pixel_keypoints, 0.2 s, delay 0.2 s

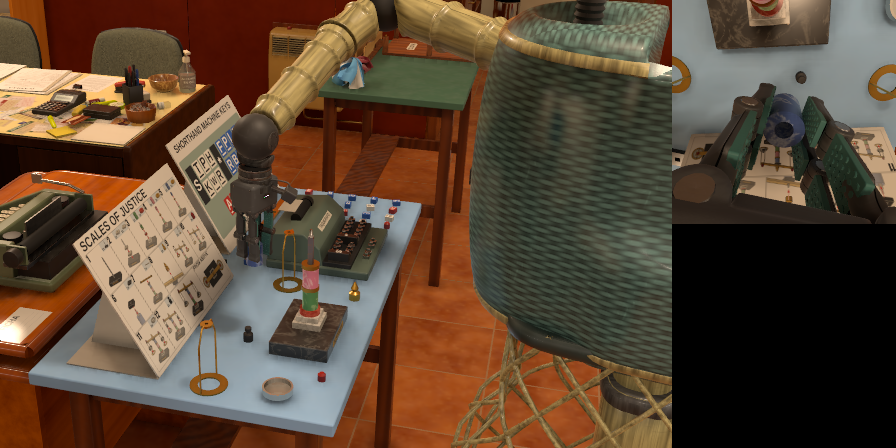R -161 45 1779, -4 90 43, -54 34 -77, 27. Base. Camera 997, 3 -91 -42

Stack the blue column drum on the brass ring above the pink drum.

R449394477455476475440485481 B500500500
